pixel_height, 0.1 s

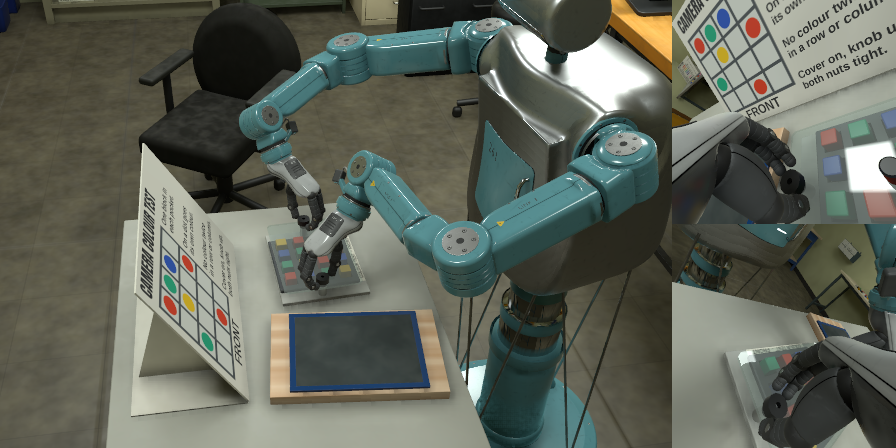R -51 970 1313, 0 100 0, 72 0 -70, 32, tips 15 23 124, 24 70 125, 6 71 126. L -10 970 1130, 0 100 1, 73 0 69, 32, tips 15 -23 124, 24 -70 125, 7 -71 125. Base. Camera 1024, 1 60 80, 100 -2 0

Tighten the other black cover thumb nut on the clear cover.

R303217054501479500499t500500500i500500500m500500500 L322275054500478499500t500500500i500500500m500500499 B500500500
